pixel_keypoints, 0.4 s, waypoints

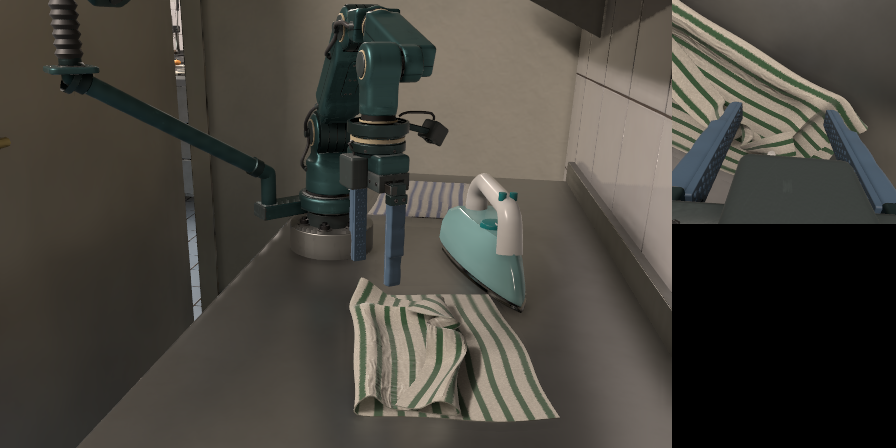R 47 46 740, 0 95 32, -42 -29 86, 75. Camera 379, 0 -95 -31

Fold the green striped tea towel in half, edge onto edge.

R529445486534617476522566495
